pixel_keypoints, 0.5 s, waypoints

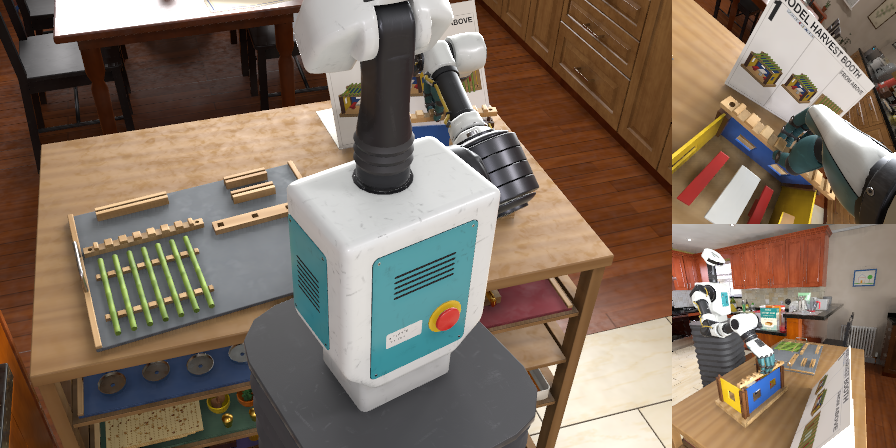R 222 -249 1709, 3 77 64, -25 -61 75, 14, tips 16 33 124, 20 63 125, 4 61 125, -12 58 121, -27 59 110. Base. Camera 1076, -2 -77 -64

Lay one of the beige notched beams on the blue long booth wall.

R601262501600338504596331499t501532486i500482493m500492496r501495498l500501500 B500500500
